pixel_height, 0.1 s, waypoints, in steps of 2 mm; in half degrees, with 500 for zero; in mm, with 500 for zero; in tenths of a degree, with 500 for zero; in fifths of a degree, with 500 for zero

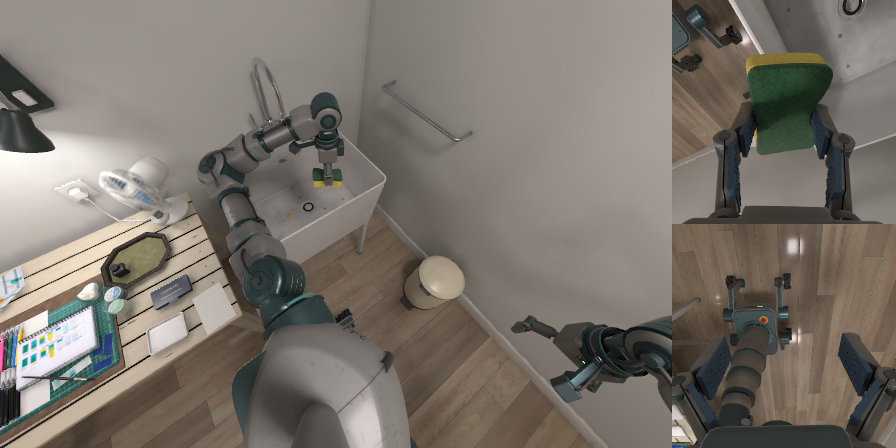R 418 533 3, 0 100 0, 57 0 -82, 96. L -27 551 502, -1 100 1, -8 -1 100, 51. Base. Head 55 60. Camera 1595, 0 87 50, 100 0 0

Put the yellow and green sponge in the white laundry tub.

R538350531500500500500 L314172513501500501499 B500500500 E499500
